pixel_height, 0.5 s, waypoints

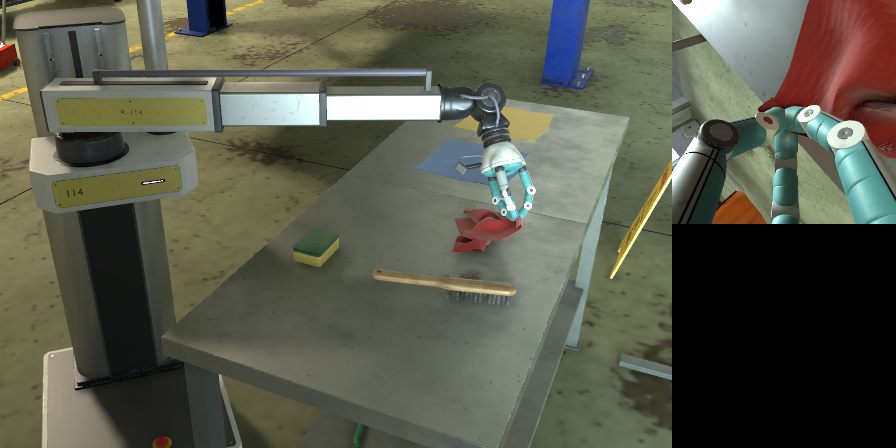R 371 715 1340, 19 74 -64, 47 50 73, 0, tips 0 -4 147, 5 4 147, -9 7 146. Camera 792, 0 48 88, 100 0 0

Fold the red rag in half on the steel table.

R530247042526491515541t500529479i466480466m532479471
